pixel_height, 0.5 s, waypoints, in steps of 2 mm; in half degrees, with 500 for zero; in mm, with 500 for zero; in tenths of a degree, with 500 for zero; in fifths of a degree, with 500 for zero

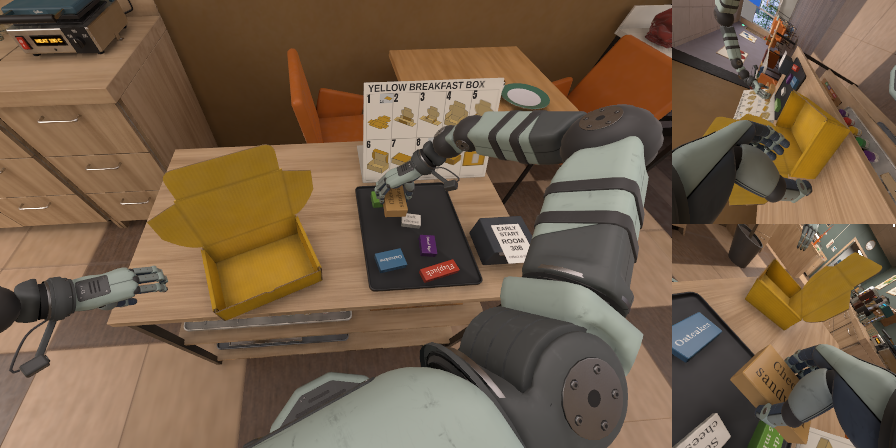R 157 575 482, 0 100 0, -100 0 -5, 51, tips 14 7 105, 17 71 105, 3 71 105, -11 71 102. L -366 517 194, 4 95 30, -89 17 -42, 48, tips 13 -9 105, 18 -69 105, 3 -70 105, -10 -70 102. Base. Head -25 55. Camera 1430, 0 82 57, 100 0 0

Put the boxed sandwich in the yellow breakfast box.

R336217433500477500486t499524497i499486498m500492498r500497499 L145293456500500500500t500500500i500500500m500500500r500500500 B500500500
